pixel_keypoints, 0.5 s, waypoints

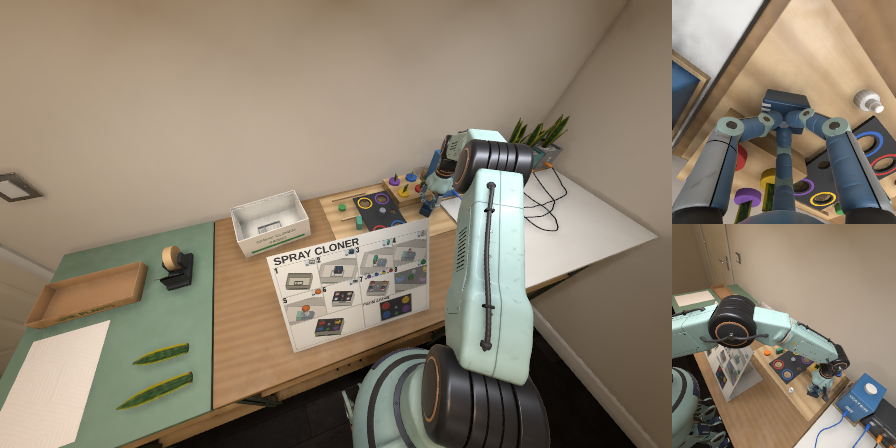R 381 -82 919, 0 64 77, -85 40 -34, 6, tips 0 -11 145, 10 5 144, -10 6 145. Base. Head -18 50. Camera 709, 0 -64 -77

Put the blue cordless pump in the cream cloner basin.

R606416450599452457591456454t500522487i474485480m527484479 B500500500 E501500
